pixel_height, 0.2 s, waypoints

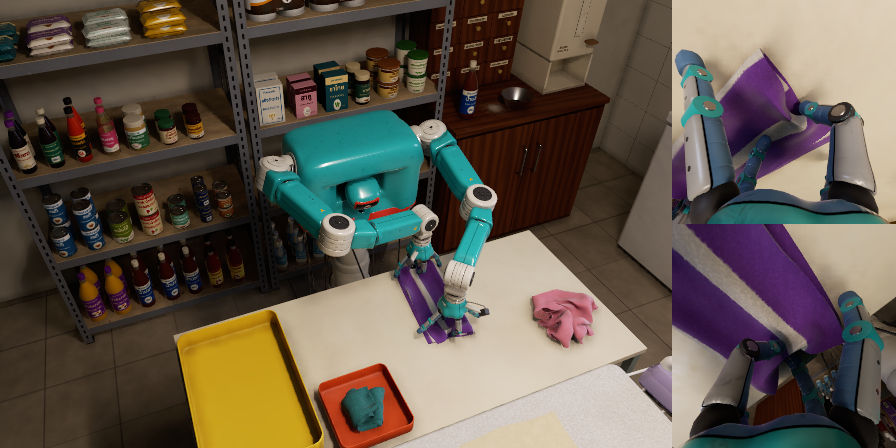R 237 1283 1285, 0 100 0, -30 0 95, 3, tips 0 -7 121, 75 0 122, 0 9 121, -76 0 121. L 302 1281 1054, -1 100 4, 30 4 -95, 48, tips 0 31 123, 93 0 111, 0 -30 123, -94 0 111. Base. Camera 1307, -1 64 76, 100 2 0

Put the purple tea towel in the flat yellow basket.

R417269023500500500498t500508495i500500500m500487493r500500500 L448325020500500500501t500500500i503500497m500499500r497500497 B500500500
